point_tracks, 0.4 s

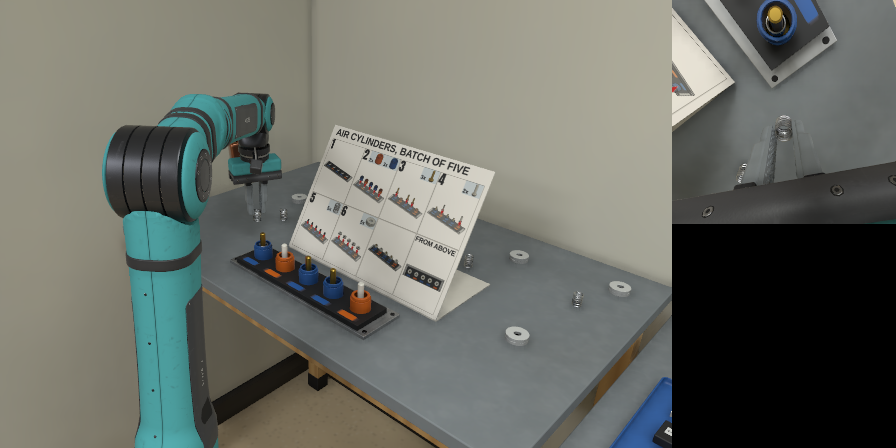R -183 -37 1396, -2 90 44, -92 15 -36, 18. Base. Camera 664, 1 -90 -43
0: (253.6, 157.7, 1.344)
1: (263.7, 205.7, 1.403)
2: (247.7, 208.1, 1.389)
base: (0.000, 0.000, 0.000)

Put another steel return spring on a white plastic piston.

0: (273.6, 160.7, 1.245)
1: (281.9, 212.6, 1.303)
2: (268.5, 214.7, 1.292)
